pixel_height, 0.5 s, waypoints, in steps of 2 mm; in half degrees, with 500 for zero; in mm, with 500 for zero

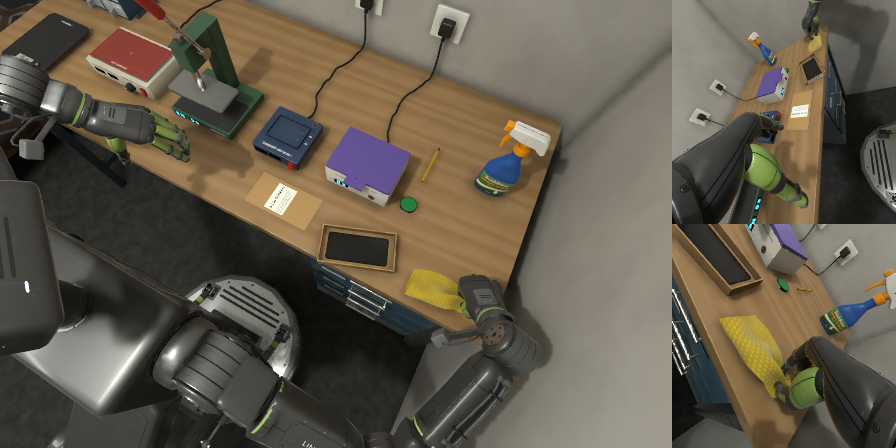R 286 750 121, 14 99 1, -2 0 100, 2, tips 16 36 123, 16 63 125, 7 44 68, -10 41 60, -22 40 54. L -365 576 378, 2 100 1, -99 2 -11, 96, tips 15 12 123, 21 -106 124, 4 -106 125, -13 -107 122, -28 -104 102. Camera 1545, 0 93 38, 100 0 0

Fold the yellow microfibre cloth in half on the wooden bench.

R463300398500500500505t499496502i500500500m500500504r500500504l500499504 L155157485
